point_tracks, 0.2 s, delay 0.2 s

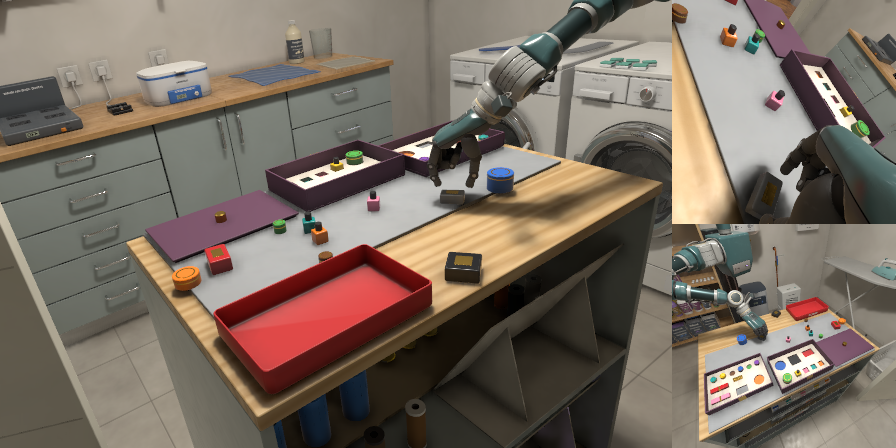R 227 -84 994, 10 88 46, -95 -6 32, 28, tips 15 17 125, 15 76 125, 6 43 74, -10 40 66, -21 39 60. Base. Camera 449, -10 -89 -45
0: (452.5, 118.9, 0.938)
1: (465.1, 179.7, 0.986)
2: (439.7, 179.0, 1.001)
3: (0.015, 0.017, 0.125)
4: (0.015, 0.076, 0.125)
5: (0.006, 0.043, 0.074)
6: (-0.010, 0.040, 0.066)
7: (-0.021, 0.039, 0.060)
base: (0.000, 0.000, 0.000)

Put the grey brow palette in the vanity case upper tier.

0: (451.9, 124.4, 0.944)
1: (466.6, 184.6, 0.990)
2: (437.1, 183.9, 1.007)
3: (0.015, 0.012, 0.125)
4: (0.015, 0.082, 0.125)
